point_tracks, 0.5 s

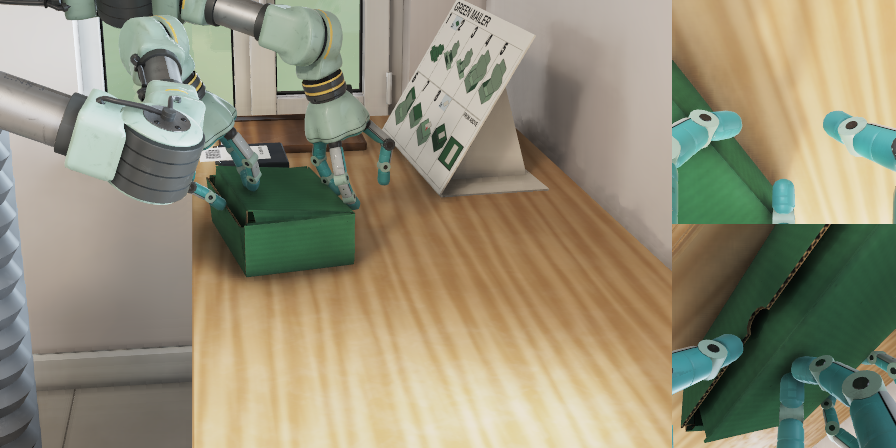R -133 -57 1536, 45 74 49, 79 -59 18, 28, tips 0 -41 146, 8 11 148, -6 11 148. L 32 -54 1590, 29 86 42, 90 -39 17, 64, tips 0 40 146, 35 -22 147, -34 -20 147. Base. Camera 1355, 0 -94 -34
0: (198.1, 116.2, 1.477)
1: (227.6, 193.1, 1.532)
2: (254.7, 173.3, 1.540)
3: (0.000, -0.041, 0.146)
4: (0.008, 0.011, 0.148)
5: (-0.006, 0.011, 0.148)
10: (332.7, 112.7, 1.540)
11: (382.5, 175.4, 1.597)
12: (330.8, 197.4, 1.583)
13: (0.000, 0.040, 0.146)
14: (0.035, -0.022, 0.147)
15: (-0.034, -0.020, 0.147)
base: (0.000, 0.000, 0.000)

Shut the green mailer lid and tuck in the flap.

0: (193.5, 130.7, 1.481)
1: (227.1, 204.6, 1.538)
2: (251.5, 185.3, 1.545)
4: (0.006, 0.008, 0.147)
5: (-0.004, 0.009, 0.147)
10: (332.7, 113.4, 1.540)
11: (382.5, 176.0, 1.597)
12: (331.1, 198.1, 1.583)
14: (0.035, -0.021, 0.147)
